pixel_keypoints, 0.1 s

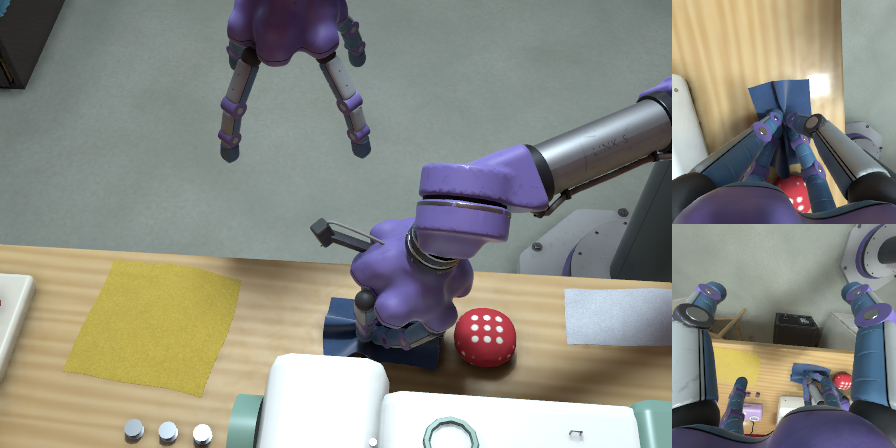R -49 -153 993, 3 59 80, 72 55 -43, 195, tips 0 -110 179, 109 0 179, 0 109 179, -109 0 179. L 50 120 968, -26 52 81, -50 -79 35, 1, tips 0 11 182, 14 -1 185, 2 -10 182, -12 2 181. Camera 1639, -3 -59 -80

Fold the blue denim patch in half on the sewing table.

R452200500 L576556474537620476544637477t500489494i482501492m498512494r512498494
